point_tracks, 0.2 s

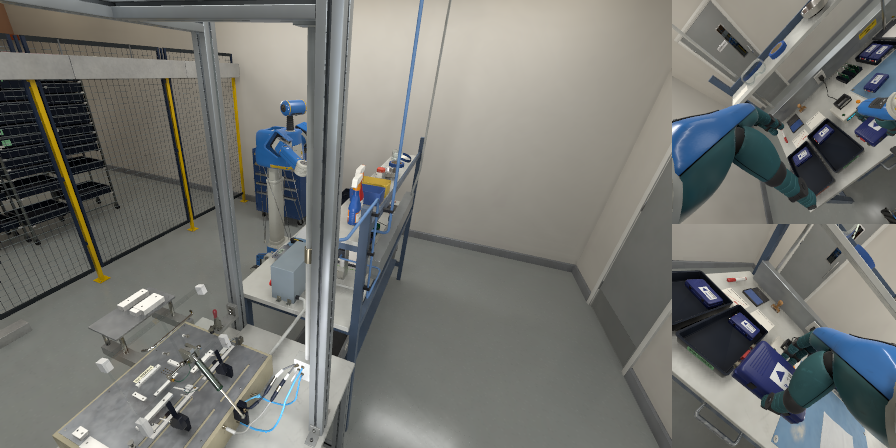R -52 -372 2588, -5 89 45, 95 18 -26, 58, tips 16 11 125, 22 84 125, 4 84 126. L -18 -691 2640, -5 89 45, -92 -22 33, 96, tips 15 12 123, 21 -106 124, 4 -106 125. Base. Camera 1930, 5 -89 -45
0: (329.5, 164.6, 2.534)
1: (324.5, 177.9, 2.598)
2: (333.3, 179.3, 2.578)
3: (0.016, 0.011, 0.125)
4: (0.022, 0.084, 0.125)
5: (0.004, 0.084, 0.126)
10: (333.6, 127.6, 2.586)
11: (326.7, 141.2, 2.659)
12: (339.1, 143.0, 2.621)
13: (0.015, 0.012, 0.123)
14: (0.021, -0.106, 0.124)
15: (0.004, -0.106, 0.125)
base: (0.000, 0.000, 0.000)

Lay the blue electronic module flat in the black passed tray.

0: (329.5, 164.5, 2.534)
1: (325.3, 178.0, 2.596)
2: (332.4, 179.1, 2.579)
3: (0.018, 0.048, 0.116)
4: (0.020, 0.059, 0.121)
5: (0.004, 0.070, 0.123)
10: (333.5, 127.6, 2.586)
11: (326.6, 141.2, 2.659)
12: (339.1, 143.0, 2.621)
base: (0.001, 0.038, 0.000)
